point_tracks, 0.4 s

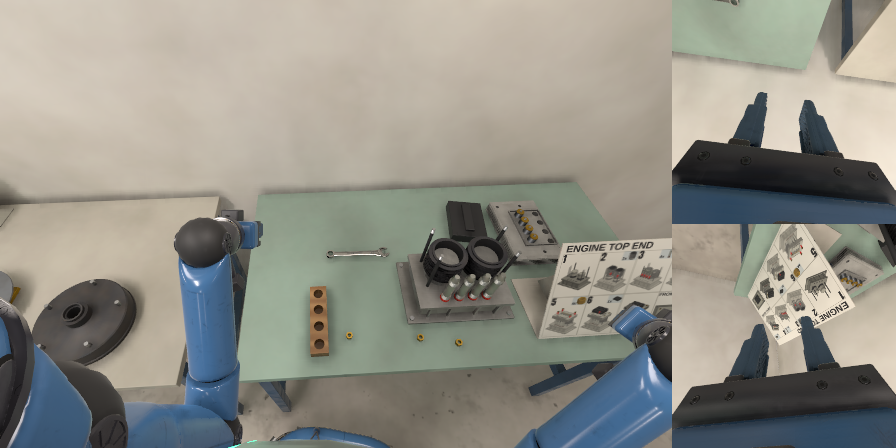R 533 184 566, 51 12 85, -65 -60 47, 40. L -193 12 700, 2 -7 100, -100 -2 2, 40. Base. Camera 924, 0 -62 -79
0: (659.9, 340.5, 0.464)
1: (655.3, 340.3, 0.551)
2: (618.2, 314.8, 0.580)
10: (227.2, 234.3, 0.580)
11: (233.2, 228.3, 0.701)
12: (260.4, 229.0, 0.699)
base: (0.000, 0.000, 0.000)

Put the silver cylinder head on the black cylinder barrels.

0: (660.3, 340.2, 0.465)
1: (655.5, 340.1, 0.552)
2: (618.5, 314.7, 0.581)
10: (228.0, 234.1, 0.581)
11: (233.8, 228.1, 0.701)
12: (260.9, 228.8, 0.700)
base: (0.036, -0.093, 0.058)
